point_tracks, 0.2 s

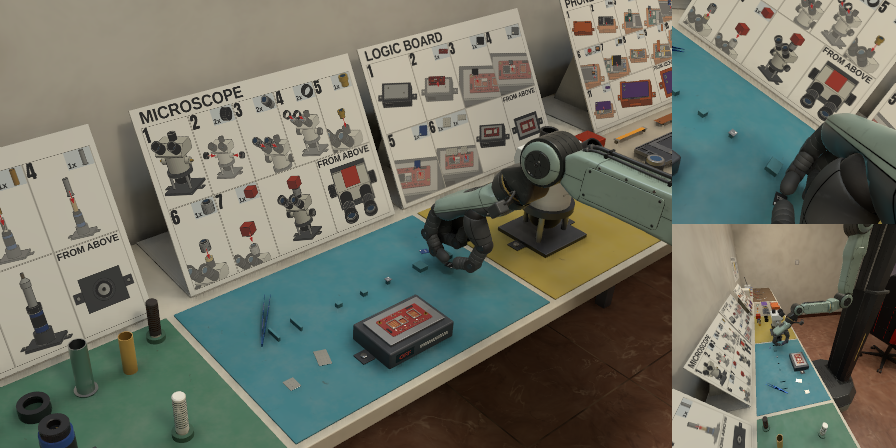R 187 66 1339, -9 88 47, -69 -39 61, 0, tips 22 41 129, 24 69 131, 8 52 84, -13 49 75. Camera 790, 1 -85 -53
0: (462.0, 197.9, 1.283)
1: (455.0, 266.7, 1.333)
2: (445.3, 261.4, 1.346)
3: (0.022, 0.041, 0.129)
4: (0.024, 0.069, 0.131)
5: (0.008, 0.052, 0.084)
6: (-0.013, 0.049, 0.075)

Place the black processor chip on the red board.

0: (453.8, 200.5, 1.254)
1: (446.5, 270.6, 1.304)
2: (437.0, 265.1, 1.317)
3: (0.022, 0.044, 0.128)
4: (0.024, 0.067, 0.130)
5: (0.008, 0.052, 0.083)
